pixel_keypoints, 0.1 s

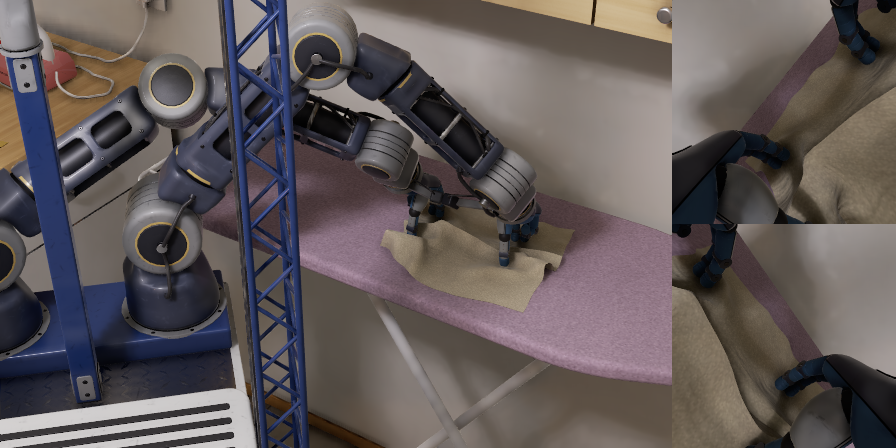R 279 36 1772, 3 83 56, 46 -51 73, 58, tips 12 2 105, 19 71 106, 5 76 105, -8 34 54. L 145 -3 1837, 3 83 56, -52 49 -69, 69, tips 12 1 104, 20 -79 105, 6 -81 105, -8 -34 56. Camera 1906, -3 -83 -55

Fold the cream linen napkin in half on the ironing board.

R680421494667537495683500493t501503500i500500500m500501500r500500499 L587387495575501496599464494t501495501i500500500m500500501r500500500
